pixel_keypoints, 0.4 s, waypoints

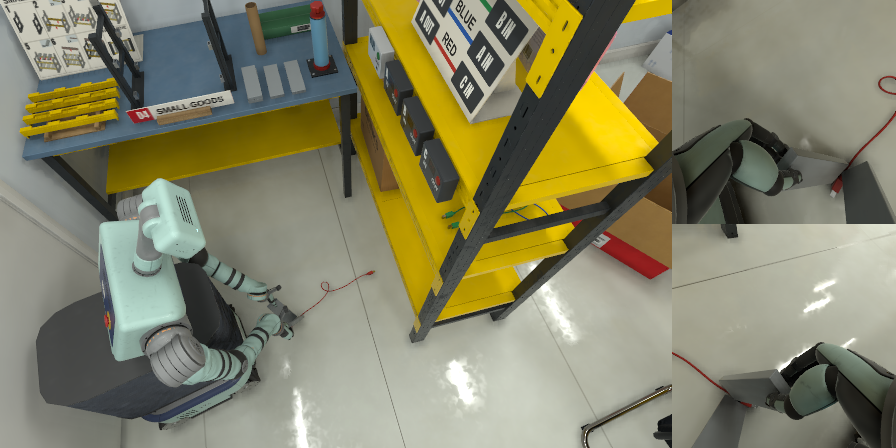R -209 448 1676, -7 -7 100, 55 83 9, 9, tips 14 28 104, 17 49 105, 4 50 105. L -278 358 1735, 42 73 54, 44 35 -83, 9, tips 13 -27 104, 18 -49 105, 3 -49 106. Base. Camera 1829, -5 -50 -86

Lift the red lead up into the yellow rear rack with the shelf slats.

R450666501451650502452654501t500520492i500487495m499496498 L424591501439618504438615498t501480493i499511496m500505498 B485502496
